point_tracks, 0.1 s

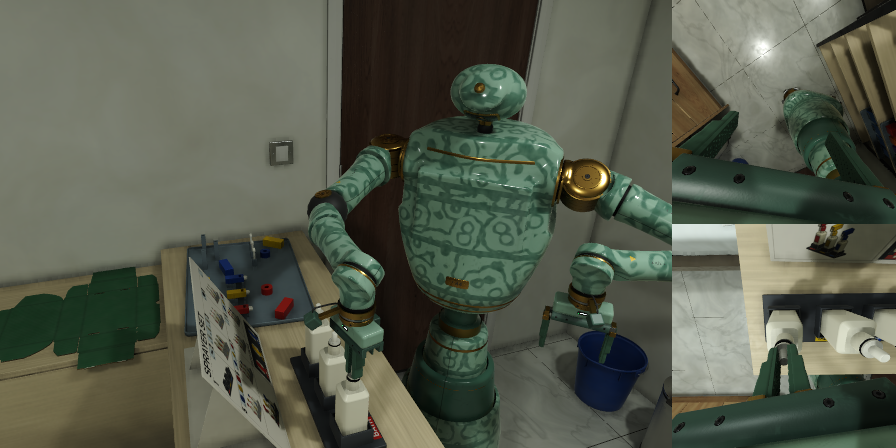R 35 278 963, -2 91 42, -53 -37 77, 10. L 515 271 1095, -1 90 43, -90 -19 38, 110. Base. Camera 1694, 1 -91 -42
0: (355.3, 316.3, 0.912)
1: (357.6, 372.6, 0.951)
2: (348.8, 363.3, 0.975)
10: (583.1, 301.1, 1.044)
11: (539.3, 338.8, 1.120)
12: (603.7, 356.0, 1.070)
base: (0.000, 0.000, 0.000)

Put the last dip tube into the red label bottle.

0: (354.2, 317.7, 0.914)
1: (359.2, 376.7, 0.946)
2: (345.3, 361.8, 0.983)
10: (583.0, 301.0, 1.044)
11: (539.2, 338.7, 1.120)
12: (603.6, 355.8, 1.070)
